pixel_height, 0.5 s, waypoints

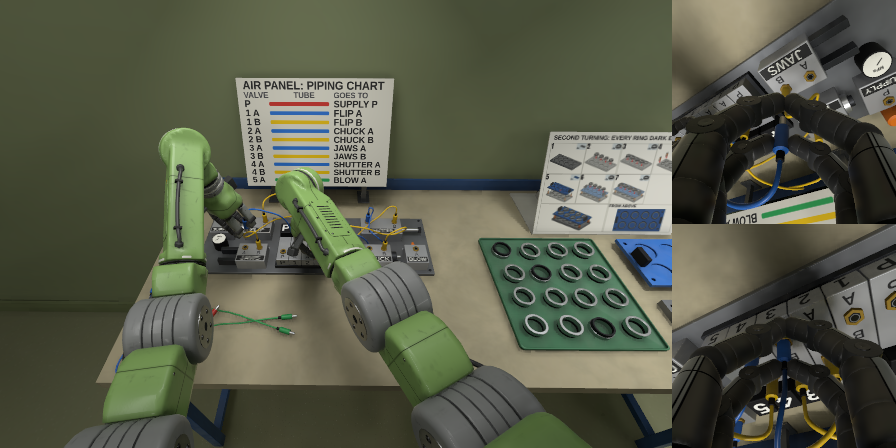R -51 664 555, 8 98 21, -91 -1 42, 0, tips 19 -3 146, 18 6 146, -18 8 145, -18 -8 145. L -234 572 549, 14 97 19, -82 0 57, 0, tips 18 6 146, 18 -6 146, -18 -14 147, -18 10 147. Base. Head 0 46. Camera 744, 0 72 70, 100 0 0

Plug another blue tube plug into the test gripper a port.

R316250073497500500500t500525484i500466476m500465477r500535477 L238225171500500500500t500496498i500506497m500509497r500492497 B500500500
